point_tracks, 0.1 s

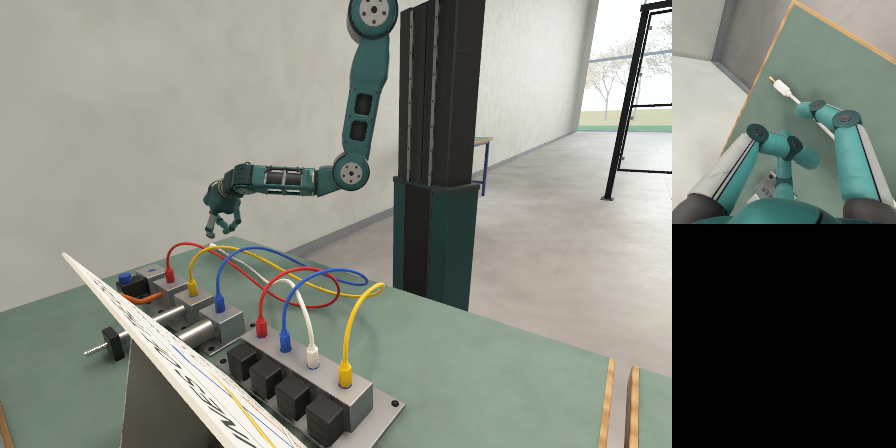R -356 15 1021, -35 74 57, 69 61 -38, 37, tips 0 29 106, 22 13 152, -22 13 152. Base. Camera 387, -4 -95 -30
0: (222.2, 196.5, 0.953)
1: (210.5, 222.3, 1.032)
2: (221.2, 234.1, 1.011)
3: (0.000, 0.029, 0.106)
4: (0.022, 0.013, 0.152)
5: (-0.022, 0.013, 0.152)
base: (0.000, 0.000, 0.000)

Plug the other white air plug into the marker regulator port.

0: (218.9, 204.9, 0.984)
1: (208.3, 229.1, 1.065)
2: (218.0, 240.8, 1.042)
4: (0.022, 0.013, 0.153)
5: (-0.023, 0.013, 0.152)
